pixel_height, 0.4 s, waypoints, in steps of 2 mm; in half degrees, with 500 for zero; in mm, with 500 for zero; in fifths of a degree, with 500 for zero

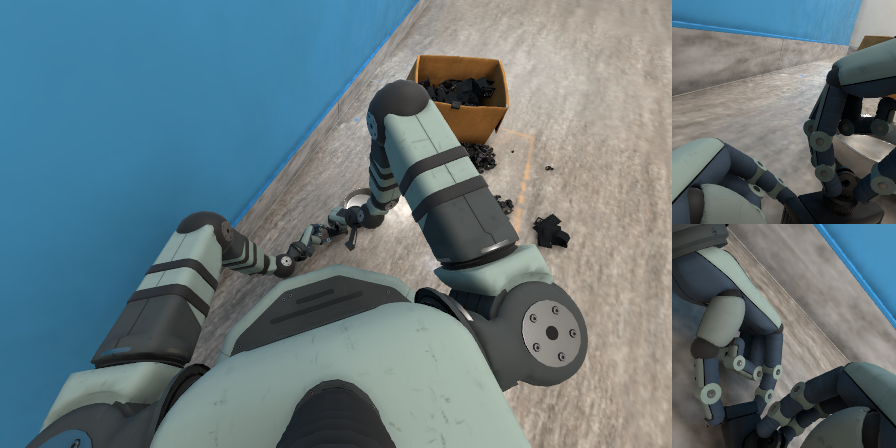R 6 684 332, 0 100 0, -79 0 62, 7, tips 9 29 104, 20 46 104, 5 51 106, -8 36 47. L -26 711 322, 84 49 24, 28 0 -96, 16, tips 14 -19 104, 13 -59 105, 5 -38 53, -9 -36 47. Head -17 63. Camera 735, 0 89 45, 100 0 0

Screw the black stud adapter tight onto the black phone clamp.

R337227025500500500507t501496500i500505500m500505500r500499501 L327233012500500500486t500489497i502512496m500500500r500500501
